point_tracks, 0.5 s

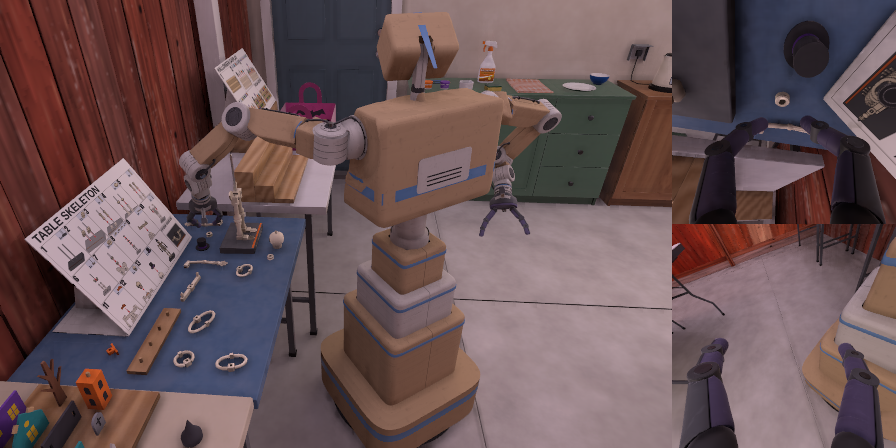R 579 27 1523, -15 88 -45, -91 5 42, 126, tips 0 -74 146, 0 74 147. L -461 -2 1575, -12 56 82, -95 16 -26, 37, tips 0 27 146, 0 -26 147. Base. Camera 881, -1 -85 -53
0: (502.3, 201.0, 1.577)
1: (525.9, 229.8, 1.493)
2: (480.7, 231.8, 1.554)
3: (0.000, -0.074, 0.146)
4: (0.000, 0.074, 0.147)
10: (201.6, 202.2, 1.476)
11: (197.4, 223.7, 1.567)
12: (213.9, 221.0, 1.582)
13: (0.000, 0.027, 0.146)
14: (0.000, -0.026, 0.147)
base: (0.000, 0.000, 0.000)

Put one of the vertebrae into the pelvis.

0: (502.3, 201.1, 1.577)
1: (525.9, 229.9, 1.493)
2: (480.8, 231.9, 1.554)
10: (202.3, 204.3, 1.484)
11: (198.1, 225.5, 1.575)
12: (214.4, 222.9, 1.590)
13: (0.000, 0.028, 0.146)
